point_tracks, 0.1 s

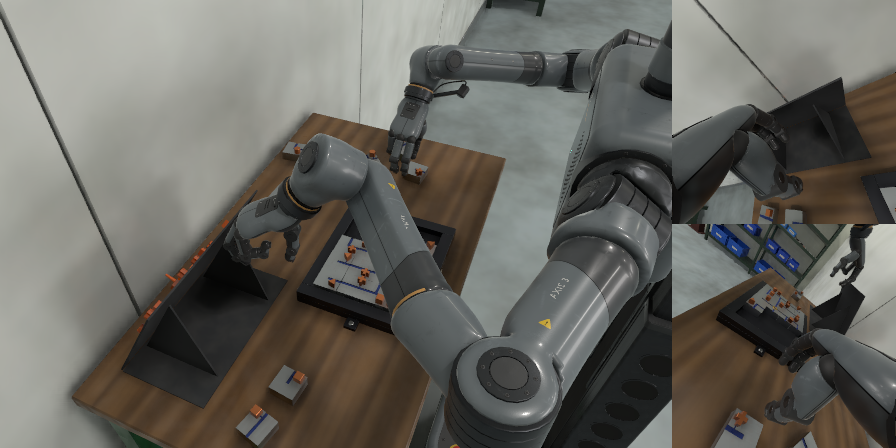R 163 -145 1210, -4 76 65, -49 56 -67, 55, tips 17 11 124, 27 83 125, 6 83 125, -13 40 66. L -109 46 842, 1 71 70, 100 4 -6, 52, tips 17 -13 124, 27 -81 125, 6 -81 125, -13 -40 67. Base. Camera 836, -1 -71 -70
0: (413.0, 113.5, 1.131)
1: (412.4, 152.5, 1.235)
2: (399.5, 168.1, 1.184)
3: (0.017, 0.011, 0.124)
4: (0.027, 0.083, 0.125)
5: (0.006, 0.083, 0.125)
6: (-0.013, 0.040, 0.066)
10: (258.5, 195.8, 0.758)
11: (289.5, 252.9, 0.840)
12: (244.9, 250.8, 0.844)
13: (0.017, -0.013, 0.124)
14: (0.027, -0.081, 0.125)
15: (0.006, -0.081, 0.125)
16: (-0.013, -0.040, 0.067)
base: (0.000, 0.000, 0.000)

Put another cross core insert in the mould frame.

0: (419.8, 110.3, 1.161)
1: (420.4, 146.5, 1.268)
2: (407.4, 162.9, 1.221)
10: (258.3, 195.9, 0.758)
11: (289.4, 253.0, 0.840)
12: (244.7, 251.0, 0.844)
13: (0.016, -0.013, 0.124)
14: (0.026, -0.082, 0.125)
15: (0.006, -0.082, 0.125)
16: (-0.013, -0.040, 0.066)
